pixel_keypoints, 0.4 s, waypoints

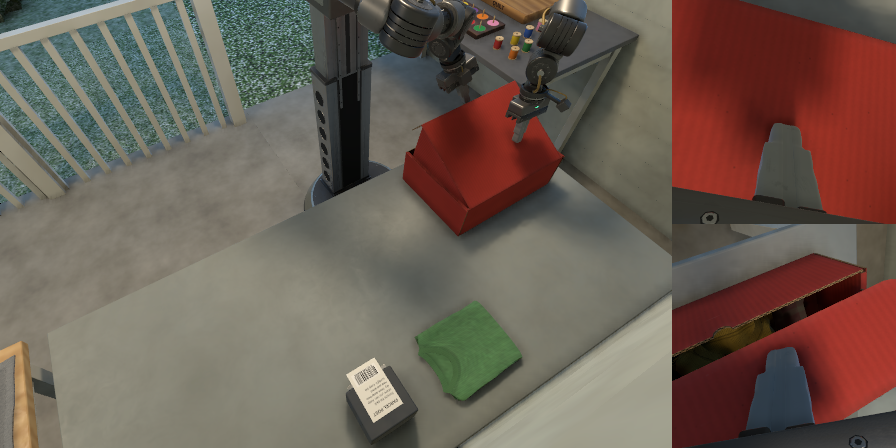R 394 -383 1194, 48 53 70, 78 -62 -7, 0. L 524 -250 1130, 3 70 71, -86 38 -35, 0. Base. Camera 1777, -5 -57 -82

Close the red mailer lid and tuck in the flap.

R617270508624322506631312506 L692313504676372503680369503 B500500500
